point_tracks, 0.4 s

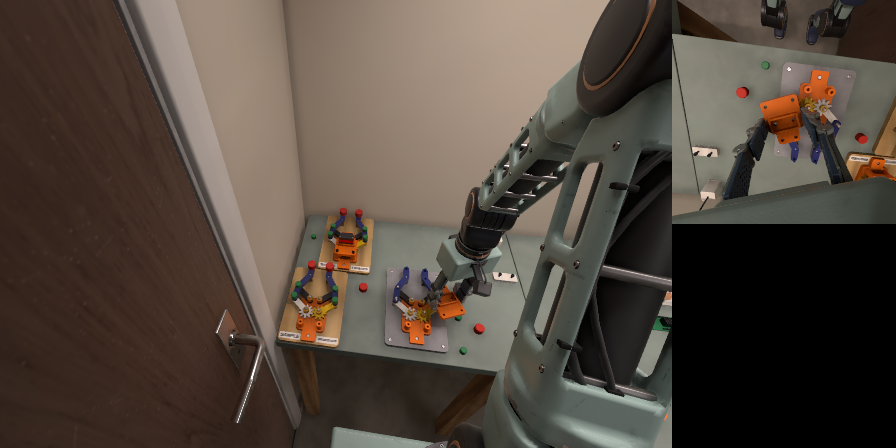R 255 168 735, 0 69 73, -97 18 -17, 58. Base. Camera 1536, 0 -69 -73
0: (461.9, 265.4, 0.648)
1: (462.4, 293.0, 0.741)
2: (431.2, 300.5, 0.728)
base: (0.000, 0.000, 0.000)

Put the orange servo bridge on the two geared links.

0: (441.2, 269.1, 0.642)
1: (444.1, 300.4, 0.729)
2: (413.0, 299.9, 0.730)
